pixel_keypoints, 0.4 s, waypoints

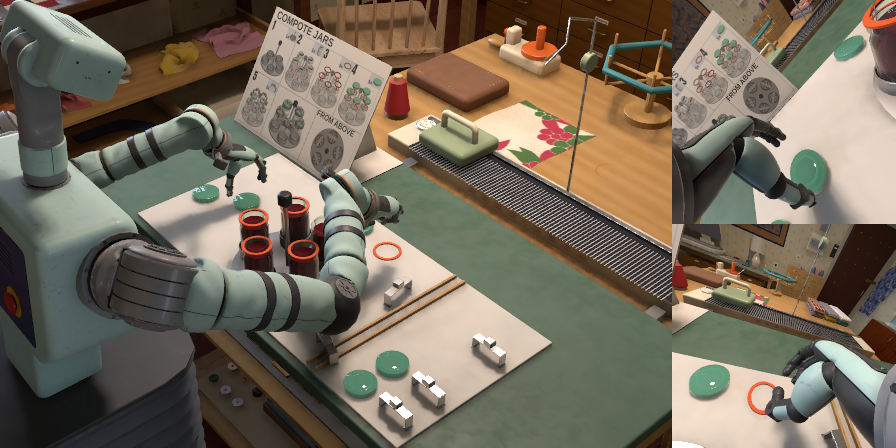R 85 -1 1841, -9 48 87, 95 -23 22, 9, tips 14 24 91, 15 55 92, 5 37 62. L -194 -85 2016, 1 80 60, -77 39 -50, 72, tips 13 3 104, 18 -82 105, 4 -82 105. Base. Camera 1195, -1 -80 -60

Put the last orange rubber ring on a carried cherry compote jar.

R571463525556508524567506523t500500499i500497499m500500500 L406369500393451501426429499t500500500m500500500 B500500500
